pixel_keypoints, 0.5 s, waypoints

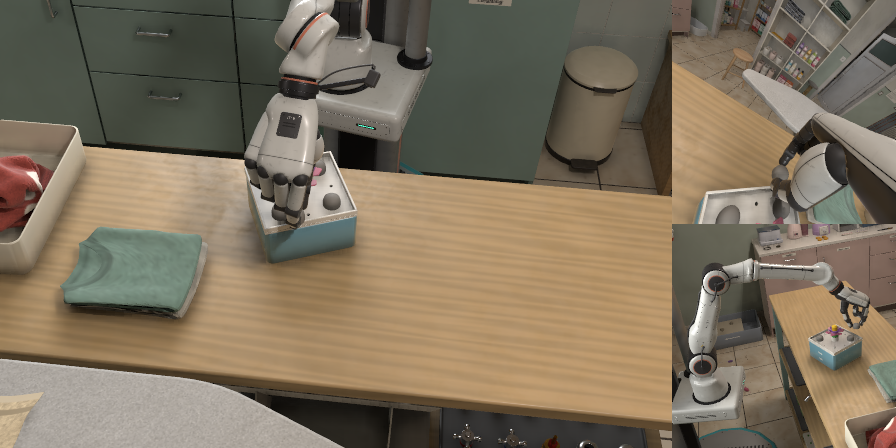R -63 -24 1342, -3 71 71, -23 68 -69, 11, tips 21 44 176, 22 90 177, 9 64 90, -14 61 80, -31 59 73. Camera 1087, 1 -70 -72

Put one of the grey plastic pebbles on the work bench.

R475493520476559517474573523t501510498i502491497m500500499r500500500l500500499
